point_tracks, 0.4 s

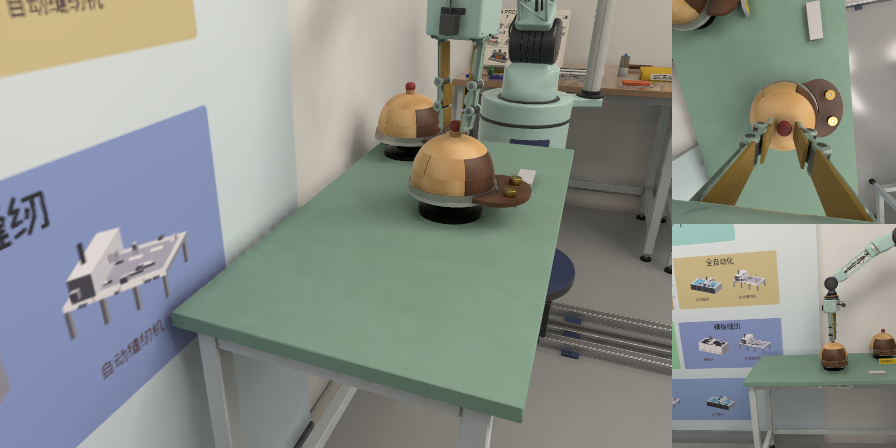R 249 -220 1150, 2 90 43, 75 27 -60, 37. Base. Camera 512, -2 -90 -43
0: (459.3, 56.9, 1.099)
1: (443.1, 114.5, 1.168)
2: (467.3, 118.7, 1.133)
base: (0.000, 0.000, 0.000)

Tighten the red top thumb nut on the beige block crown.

0: (458.8, 56.7, 1.100)
1: (450.7, 115.7, 1.157)
2: (459.2, 117.1, 1.144)
